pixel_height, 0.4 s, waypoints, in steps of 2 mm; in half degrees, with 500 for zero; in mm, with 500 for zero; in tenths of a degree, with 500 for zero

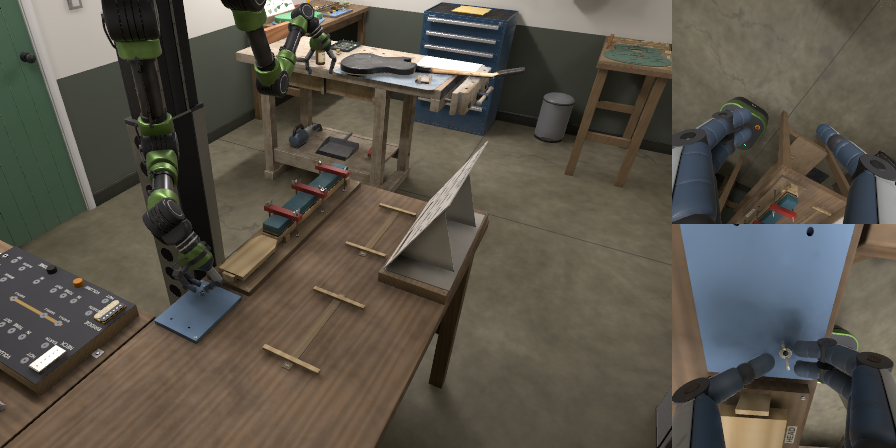R -346 896 966, 0 100 1, -96 0 29, 17, tips 0 -18 130, 12 17 131, -12 17 131. L -56 640 2074, 0 100 0, 100 0 2, 71, tips 0 45 145, 12 -43 146, -12 -44 146. Base. Camera 1787, 1 57 82, 100 -2 0

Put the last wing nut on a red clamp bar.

R202290442500489500501t500500500i500500500m500500500 Lt500501499i500500500m500500500 B500500500
